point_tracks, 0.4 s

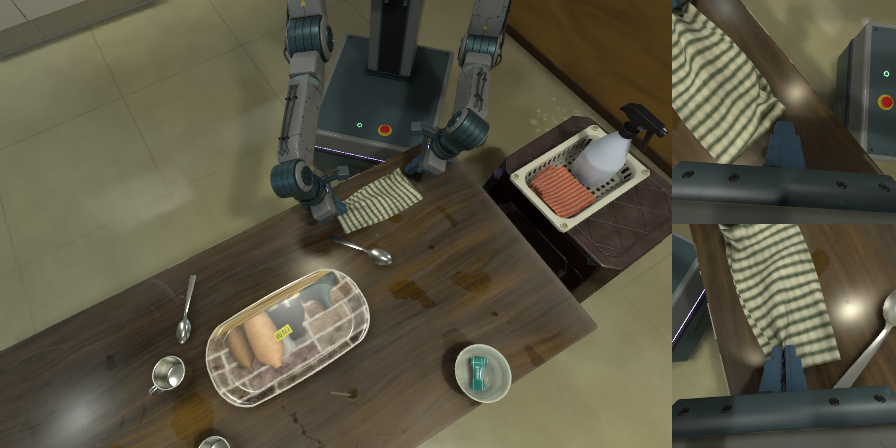R 13 -39 1016, 50 25 83, 28 86 -43, 3. L 191 -141 1060, -43 29 86, 24 -88 41, 0. Camera 1418, -3 -43 -90
0: (314.0, 191.8, 0.916)
1: (339.0, 203.2, 1.020)
2: (341.7, 211.1, 1.011)
10: (439.8, 147.1, 0.957)
11: (410.3, 164.7, 1.064)
12: (409.0, 171.1, 1.056)

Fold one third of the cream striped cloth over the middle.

0: (314.1, 191.9, 0.916)
1: (339.0, 203.2, 1.021)
2: (341.7, 211.2, 1.011)
10: (438.8, 137.4, 0.947)
11: (408.1, 154.6, 1.058)
12: (410.6, 174.6, 1.032)
